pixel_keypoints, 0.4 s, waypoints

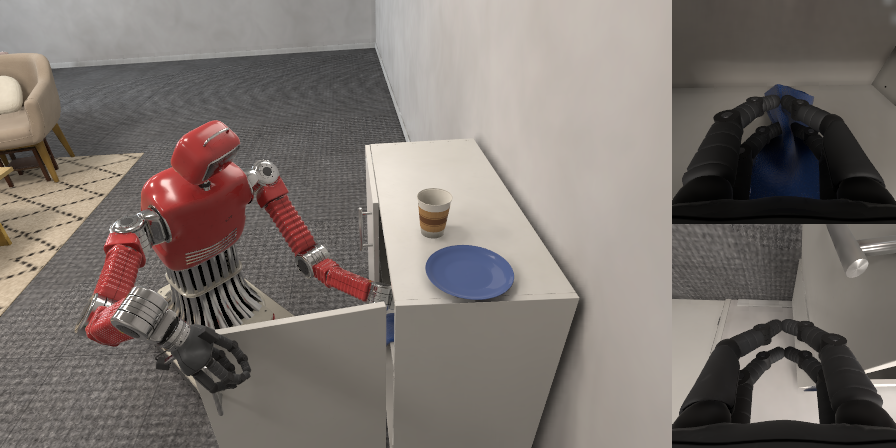R -196 304 886, 62 63 47, -8 -55 83, 0, tips 18 -8 146, 18 5 146, -18 6 145, -18 -7 145. L 361 266 1346, 97 21 8, -5 56 -82, 0, tips 18 3 147, 18 -12 147, -18 -7 146, -18 14 147. Camera 1494, -6 -83 -55

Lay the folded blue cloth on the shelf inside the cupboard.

R356680500401732497402716503t500503499i500496498m500497499r500503499 L600621494635638505634631505t500464472i500548462m500544463r500452463
